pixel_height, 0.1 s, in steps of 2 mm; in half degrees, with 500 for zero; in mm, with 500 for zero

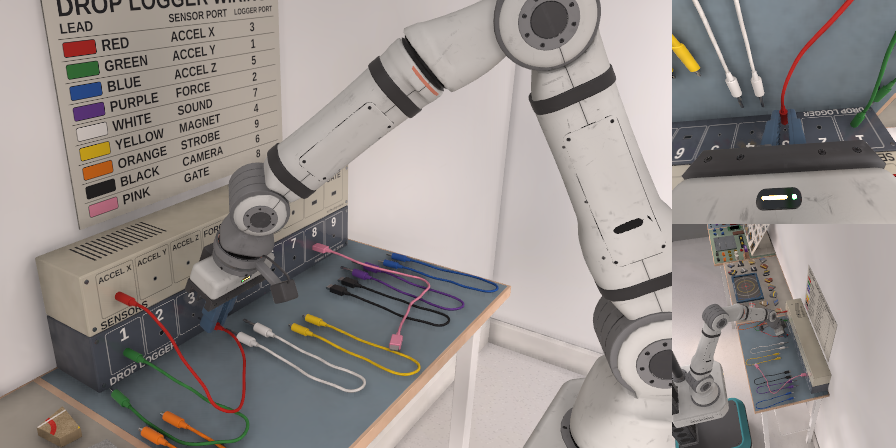R -171 473 777, -35 90 25, -58 0 -81, 11. Camera 1340, 0 39 92, 100 0 0

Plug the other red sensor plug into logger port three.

R211316434500500500490
